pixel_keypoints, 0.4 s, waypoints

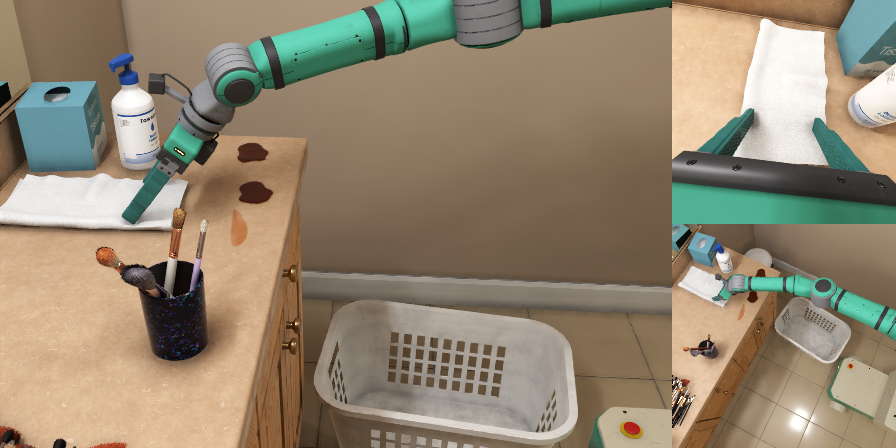R -318 -45 1211, -61 64 47, 8 -54 84, 100. Camera 1457, 0 -84 -54

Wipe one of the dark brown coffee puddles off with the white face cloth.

R345386501298486505318436498
